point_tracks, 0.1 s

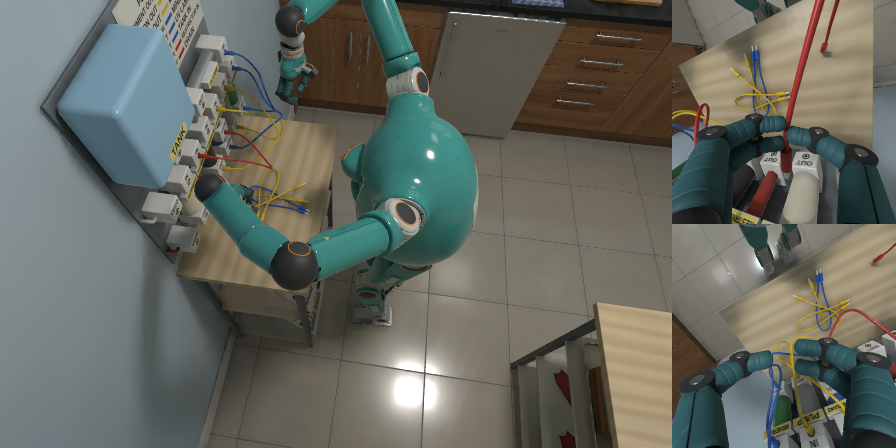R -118 -374 1242, -2 52 85, -55 70 -45, 20, tips 0 -19 130, 12 18 131, -12 18 131. L -261 -44 1191, 10 15 98, -43 90 -10, 0, tips 0 11 130, 12 -6 131, -12 -6 131. Base. Camera 2109, 0 -48 -88
0: (292.0, 60.2, 1.140)
1: (298.7, 91.2, 1.251)
2: (290.6, 99.0, 1.233)
3: (0.000, -0.019, 0.130)
4: (0.012, 0.018, 0.131)
5: (-0.012, 0.018, 0.131)
10: (227.3, 198.5, 1.073)
11: (240.5, 210.6, 1.190)
12: (243.7, 204.2, 1.192)
13: (0.000, 0.011, 0.130)
14: (0.012, -0.006, 0.131)
15: (-0.012, -0.006, 0.131)
base: (0.000, 0.000, 0.000)

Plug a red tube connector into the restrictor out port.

0: (292.0, 60.3, 1.140)
1: (298.7, 91.2, 1.251)
2: (290.6, 99.1, 1.233)
3: (0.000, -0.020, 0.130)
10: (228.2, 200.2, 1.099)
11: (240.9, 210.0, 1.218)
12: (243.6, 203.6, 1.219)
13: (0.000, 0.005, 0.126)
14: (0.012, -0.001, 0.128)
15: (-0.012, -0.001, 0.128)
